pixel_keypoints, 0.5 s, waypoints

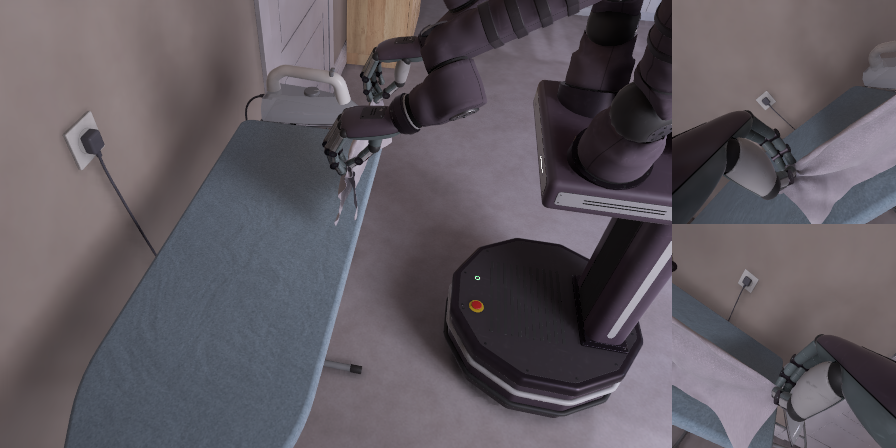R 88 -272 1083, -29 62 73, -92 -39 -3, 0, tips 18 42 138, 18 53 142, 5 44 139, -12 42 136, -27 45 121. L 21 -113 925, -29 62 73, 92 39 3, 0, tips 15 -38 138, 21 -51 141, 5 -48 140, -13 -45 136, -28 -47 121. Camera 1622, -1 -71 -71

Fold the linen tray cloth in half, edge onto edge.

R566244504553321503544316504t501527486i501477489m500494496r500501500l500501500 L538339505526419503516413505t501486495i499511495m500503499l500500500
